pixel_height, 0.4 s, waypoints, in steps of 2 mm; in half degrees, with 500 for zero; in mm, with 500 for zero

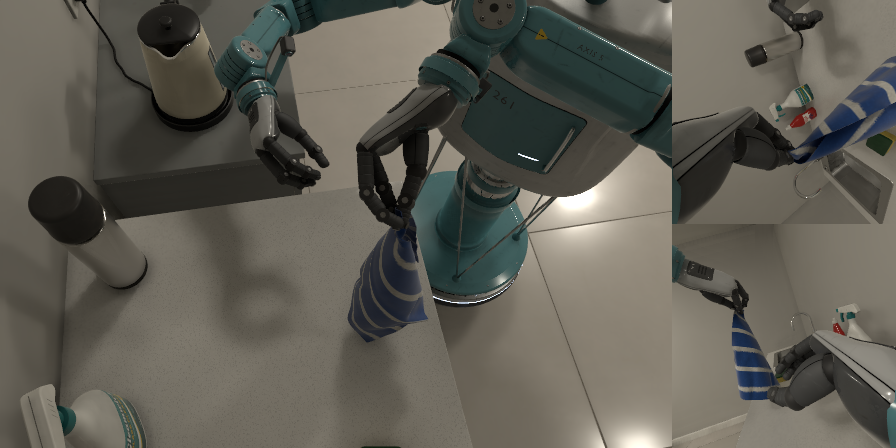R -13 653 405, 80 35 -48, -37 -34 -86, 22, tips 15 28 124, 21 65 125, 4 65 125. L 83 490 243, 9 42 -90, 98 -18 1, 0, tips 12 -46 124, 22 -50 126, 3 -51 125. Camera 1749, 2 90 43, 100 -3 0

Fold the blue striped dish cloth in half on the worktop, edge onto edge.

R315167548500500500499t500500500i500500500m500500500 L400218630478515475500t508463478i496528484m502514492
